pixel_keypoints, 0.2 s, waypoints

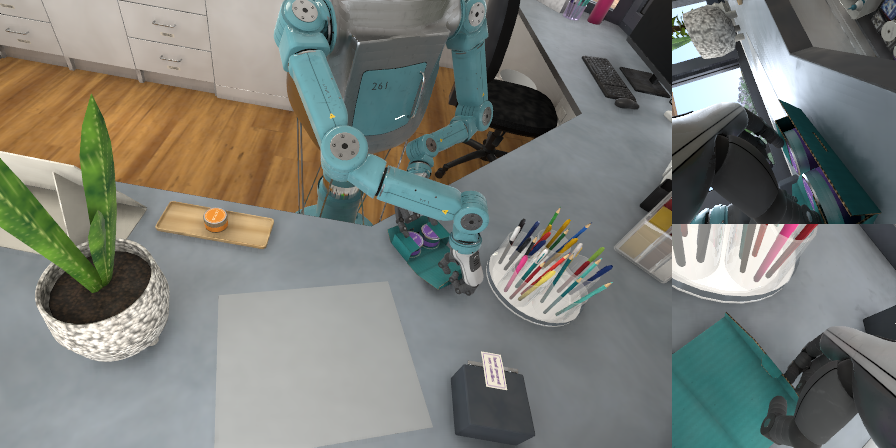R 269 132 924, -35 39 85, 54 82 -15, 8, tips 18 31 107, 18 64 108, 6 43 74. L 221 7 1013, 39 92 -10, 85 -32 43, 55, tips 14 1 124, 15 -95 125, 6 -44 74. Base. Camera 773, 12 -66 -74

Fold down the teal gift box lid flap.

R643557499608574498612585500t500499500i500497499m500500499 L564444505591500506572513509t513500500i503501500m500500500 B500500500
